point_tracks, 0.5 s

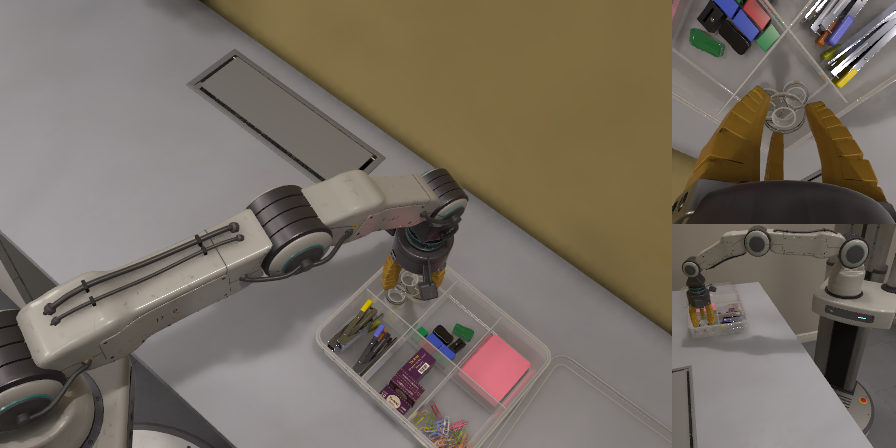R 121 91 1298, -9 52 85, -95 21 -23, 49. Camera 1193, 8 -52 -85
0: (421.5, 241.7, 1.196)
1: (427.8, 273.7, 1.305)
2: (388.8, 283.0, 1.290)

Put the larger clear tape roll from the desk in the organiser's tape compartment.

0: (418.9, 248.9, 1.214)
1: (423.8, 280.1, 1.323)
2: (388.5, 288.6, 1.308)
